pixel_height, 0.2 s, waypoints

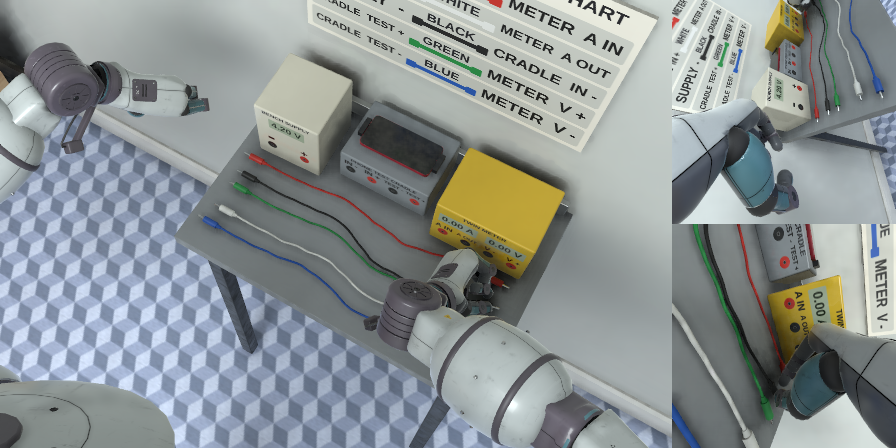R 261 1265 437, 63 77 -13, 24 -3 97, 0, tips 22 45 152, 24 72 154, 9 54 91. L -284 1149 756, 0 87 50, -100 0 -1, 19, tips 24 -30 133, 26 -85 135, 9 -54 93. Base. Camera 1290, 0 91 42, 100 0 0

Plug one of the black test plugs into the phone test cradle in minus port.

R484298022500500500507t499494501i499506501m500500502 L171103141500500500501t500500500i500500500m500500500 B500500500
